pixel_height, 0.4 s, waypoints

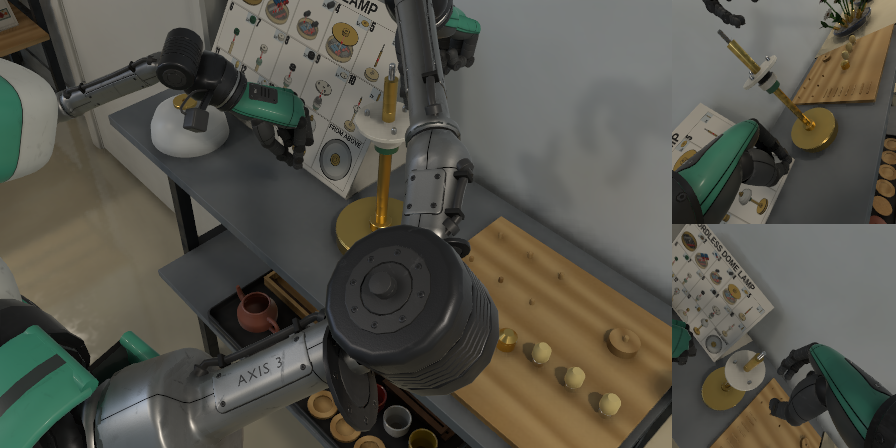R 104 467 699, 1 100 -1, 47 0 88, 36, tips 15 21 124, 24 72 125, 6 73 125, -10 40 66, -21 39 59. L -57 658 790, 19 98 5, -98 19 -7, 0, tips 10 -45 122, 17 -52 126, 6 -44 69, -10 -41 61, -21 -40 55. Base. Camera 770, 1 71 71, 100 -1 0

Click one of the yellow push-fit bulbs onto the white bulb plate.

R441118285500467501501t500500500i501500500m500500500r500500500l500500500 L281121137498527517501t505500500i502504499m500500499r500500500l500500500 B500500500
